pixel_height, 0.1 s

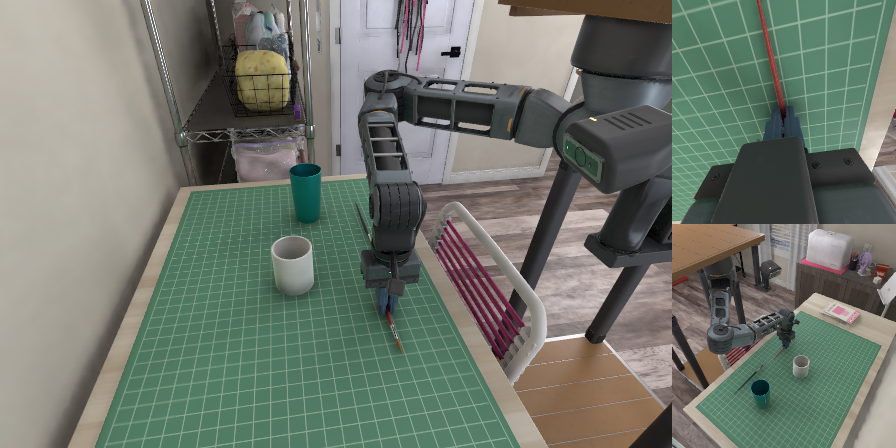R 91 519 480, 0 100 0, 99 0 15, 8. Camera 535, 0 57 82, 100 1 0

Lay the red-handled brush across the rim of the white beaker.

R385303021500500500492
